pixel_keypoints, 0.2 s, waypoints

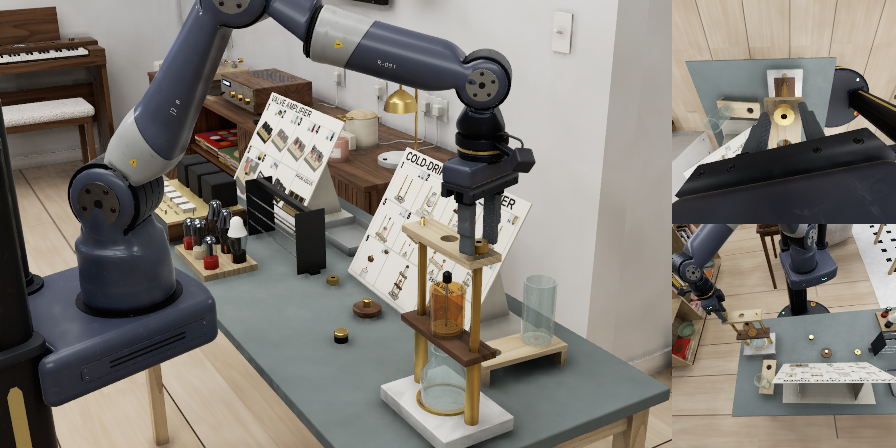R 197 22 1153, 3 93 36, -72 27 -64, 42. Base. Camera 762, -2 -93 -36

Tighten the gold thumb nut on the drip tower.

R644398500644510506638535493 B500499500
